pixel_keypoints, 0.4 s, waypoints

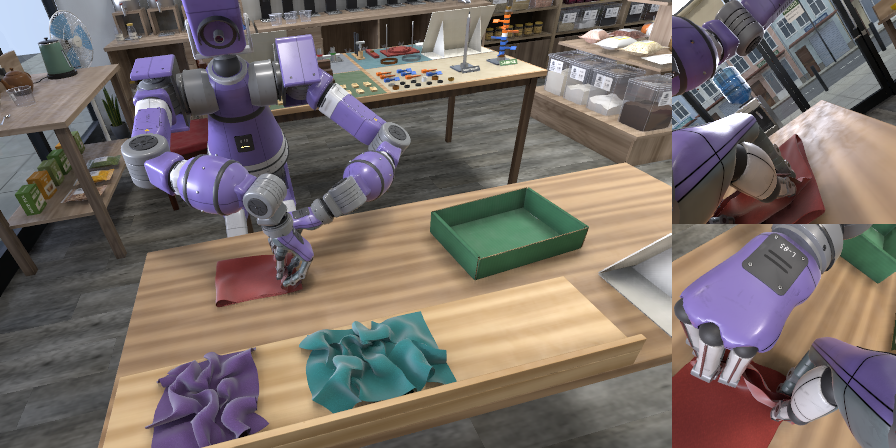R -118 117 940, -36 82 45, 90 19 38, 0, tips 15 37 126, 21 51 126, 3 52 127, -13 47 122. L -140 63 1020, -36 82 45, 91 19 37, 0, tips 14 -38 125, 20 -51 126, 4 -47 126, -13 -47 122. Base. Camera 658, -7 -82 -57

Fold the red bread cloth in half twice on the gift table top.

R466511501445573501453575501t502524491i498487495m501491496r500500500 L458477501t503478491i499513495m501506498r500500500 B500500500
